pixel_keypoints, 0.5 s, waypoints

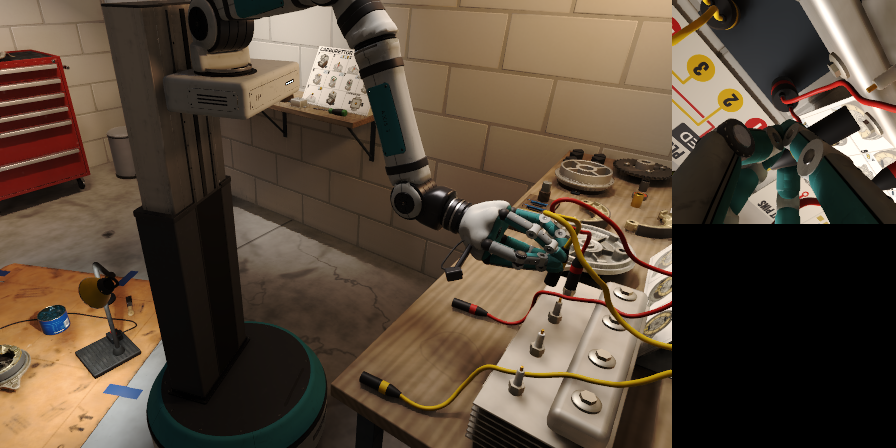R 337 53 697, 77 41 -49, 63 -35 69, 23, tips 0 -7 145, 7 -3 151, 11 24 144, -11 22 145, -7 -2 148. Base. Camera 586, 2 -88 -48

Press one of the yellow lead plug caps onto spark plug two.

R650527506723569504728558490t500528477i453516453m482467475r521466471l542513458 B500500500
